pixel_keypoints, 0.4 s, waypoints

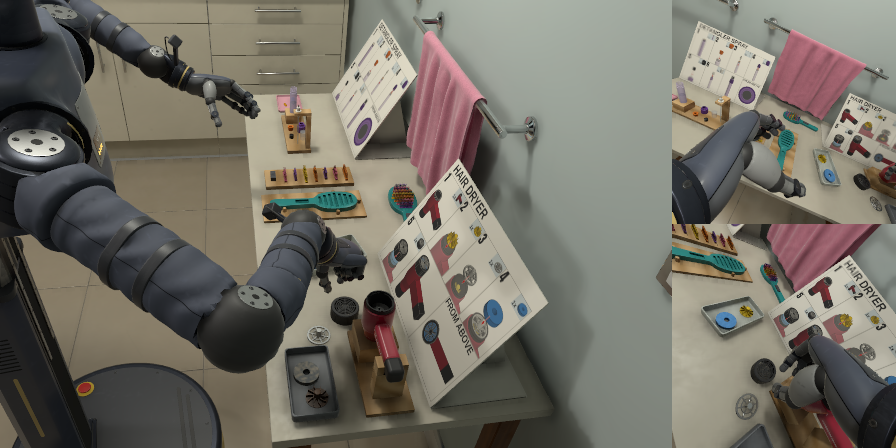R -3 113 1104, -6 77 63, 70 -41 58, 9, tips 15 29 124, 15 64 125, 7 43 74, -10 40 66, -22 39 59. L -231 -253 1325, 52 84 -12, -74 39 -55, 88, tips 15 5 124, 21 -98 126, 4 -98 125, -13 -99 122, -28 -99 105. Base. Camera 909, 6 -77 -63

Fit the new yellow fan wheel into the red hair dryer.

R511453625503523619511516615t500500500i500499500m500500500r500499499l500500500 L375275500380348499421327502t500500500i500499500r500500500l500500500 B500500500
